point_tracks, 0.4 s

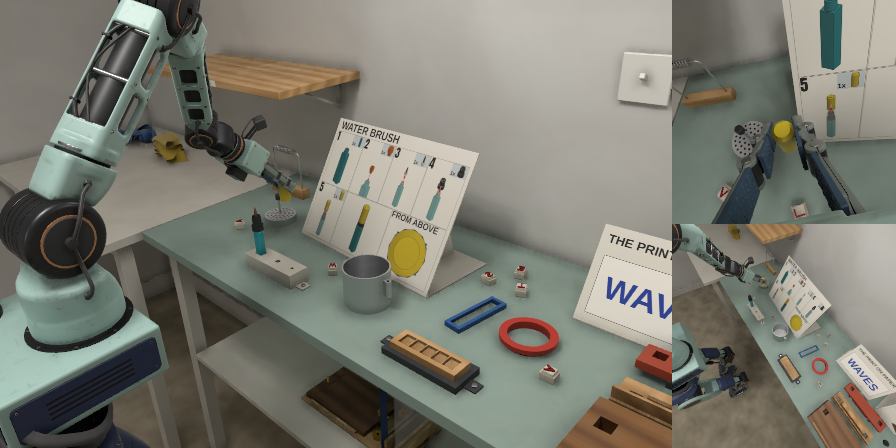R -126 -96 1373, 51 34 79, 77 23 -60, 24. Base. Camera 638, -7 -90 -43
0: (250.6, 161.0, 1.279)
1: (275.6, 180.8, 1.387)
2: (288.7, 184.3, 1.360)
base: (0.000, 0.000, 0.000)

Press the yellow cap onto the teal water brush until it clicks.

0: (231.5, 150.1, 1.202)
1: (264.2, 173.5, 1.302)
2: (274.5, 177.1, 1.276)
